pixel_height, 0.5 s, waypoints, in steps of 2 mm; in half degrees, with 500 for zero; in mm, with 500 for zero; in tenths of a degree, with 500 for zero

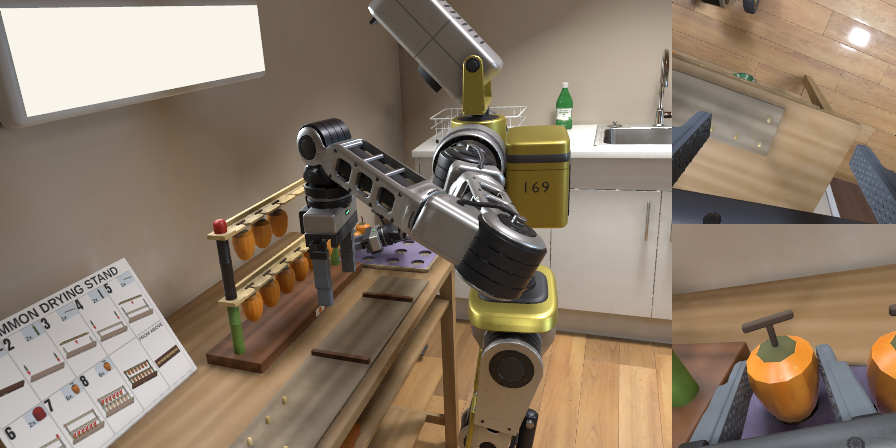R -32 659 1766, -96 24 14, 14 0 99, 50. L -30 358 818, 0 100 0, -29 0 -96, 110. Base. Camera 1489, -3 31 95, 100 9 0

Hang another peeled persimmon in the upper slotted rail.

R345238430500502500496 B500500500
